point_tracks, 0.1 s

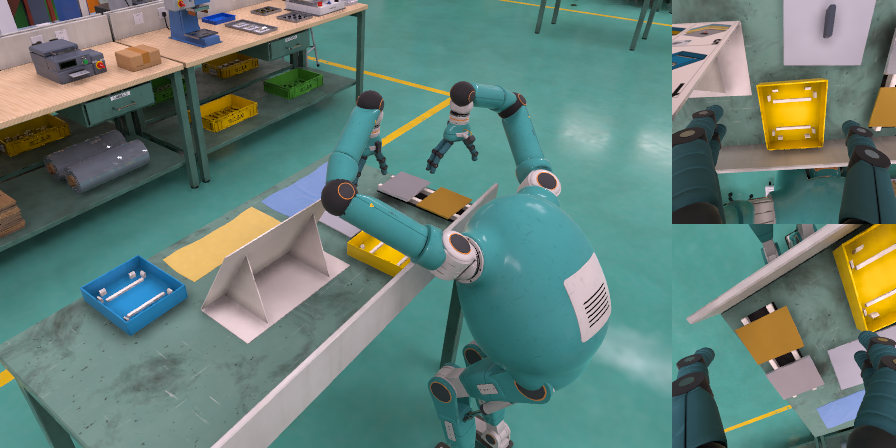R 374 -192 1725, 0 82 57, -90 25 -36, 126, tips 0 -85 139, 12 85 139, -12 85 139. L 93 -132 1592, 0 82 57, 71 -40 57, 126, tips 0 75 145, 12 -74 147, -12 -74 147. Base. Camera 1052, 0 -82 -57
0: (456.6, 128.4, 1.657)
1: (470.4, 158.3, 1.751)
2: (432.8, 167.9, 1.699)
3: (0.000, -0.085, 0.139)
4: (0.012, 0.085, 0.139)
5: (-0.012, 0.085, 0.139)
10: (367.8, 141.2, 1.523)
11: (382.8, 169.6, 1.634)
12: (349.1, 187.1, 1.550)
13: (0.000, 0.075, 0.145)
14: (0.012, -0.074, 0.147)
15: (-0.012, -0.074, 0.147)
base: (0.000, 0.000, 0.000)

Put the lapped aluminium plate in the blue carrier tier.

0: (449.5, 129.5, 1.685)
1: (465.3, 160.3, 1.772)
2: (424.4, 166.7, 1.737)
3: (0.000, -0.075, 0.144)
4: (0.012, 0.077, 0.143)
5: (-0.012, 0.077, 0.143)
10: (367.8, 141.2, 1.523)
11: (382.9, 169.6, 1.634)
12: (349.1, 187.0, 1.550)
